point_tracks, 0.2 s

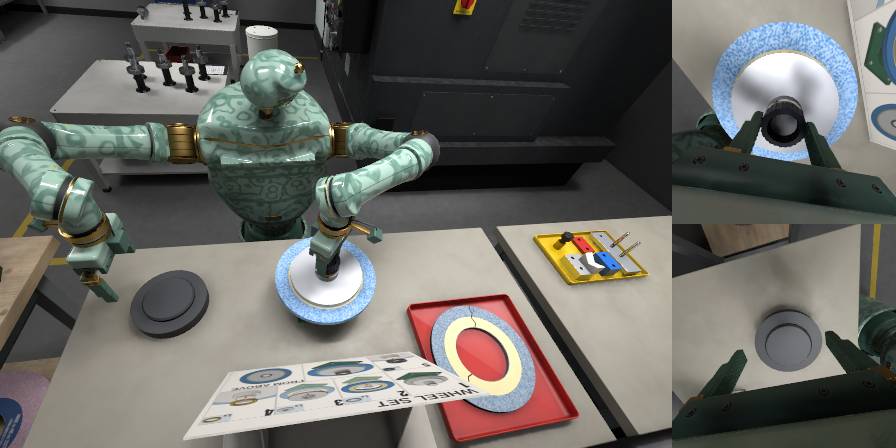R -452 99 625, -11 67 74, -16 -74 65, 110. L -17 85 697, -11 65 75, -48 63 -61, 57. Base. Camera 731, 10 -67 -74
0: (90.8, 233.5, 0.537)
1: (108.7, 298.4, 0.583)
2: (128.0, 245.8, 0.668)
10: (333.0, 226.6, 0.607)
11: (319.2, 271.6, 0.674)
12: (335.8, 248.3, 0.721)
base: (0.000, 0.000, 0.000)

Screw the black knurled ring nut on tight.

0: (90.4, 233.8, 0.537)
1: (108.4, 298.8, 0.583)
2: (127.8, 246.1, 0.668)
10: (332.0, 226.7, 0.606)
11: (314.0, 265.7, 0.682)
12: (338.7, 254.3, 0.710)
